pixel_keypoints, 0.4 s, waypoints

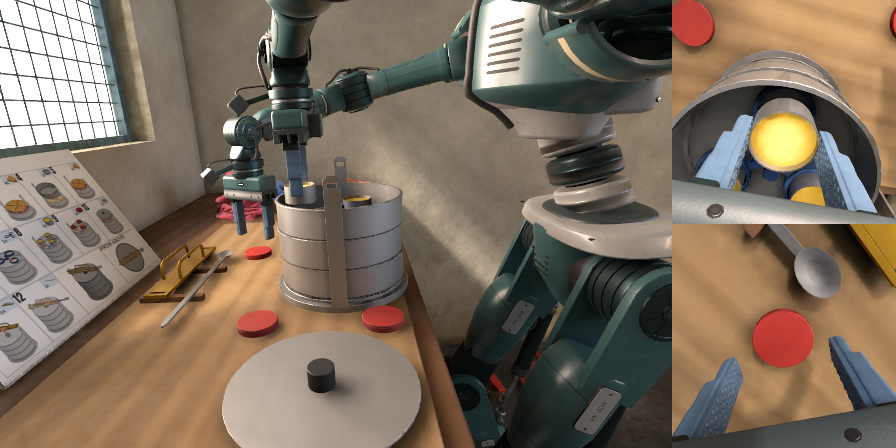R -174 15 838, 6 96 28, -83 -10 54, 72. L -61 -64 648, 6 96 28, 6 -28 96, 51. Base. Camera 306, -6 -96 -28

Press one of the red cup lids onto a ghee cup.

R413441505436526505405518505 L458341508467446500461457516
